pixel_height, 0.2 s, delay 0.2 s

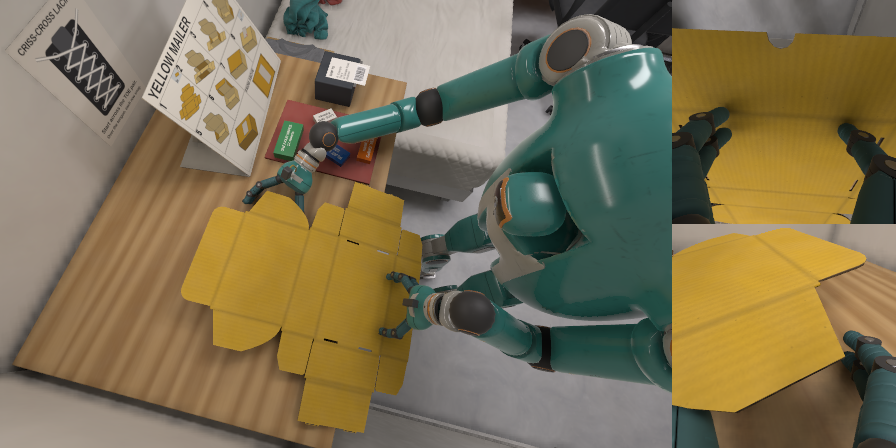R -132 722 288, -56 43 -71, -81 -10 58, 118, tips 0 -68 146, 12 67 147, -12 67 147. L 163 736 70, -39 91 14, -26 4 -97, 109, tips 0 64 145, 12 -62 147, -12 -62 147. Base. Camera 741, 5 94 34, 100 -5 0

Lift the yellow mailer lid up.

R265221029499500500499t500500500i500500500m500500500 L384300030503499509499t500500501i500500500m500500500 B500500500
